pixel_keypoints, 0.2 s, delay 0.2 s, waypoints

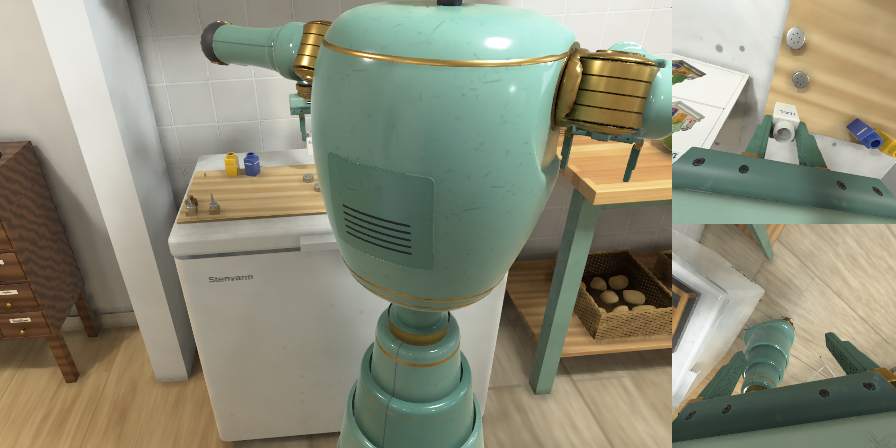R 536 -115 1049, 4 85 52, 81 28 -51, 110. L -70 -255 1464, 4 85 52, -99 9 -8, 33. Base. Camera 673, -4 -85 -52

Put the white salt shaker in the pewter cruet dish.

R770332499724406499791427499 L479295492478357493485356492 B500500500
